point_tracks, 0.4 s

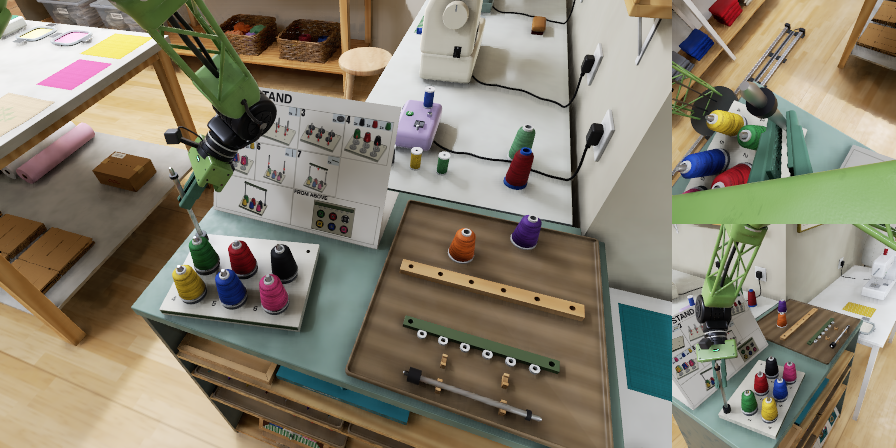R -311 -36 807, -60 72 34, -42 -65 64, 9. Camera 683, -6 -68 -73
0: (210.6, 159.1, 0.766)
1: (182.6, 209.6, 0.798)
2: (180.2, 200.9, 0.816)

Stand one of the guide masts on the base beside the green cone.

0: (211.8, 164.0, 0.757)
1: (181.4, 208.6, 0.802)
2: (181.6, 202.0, 0.815)
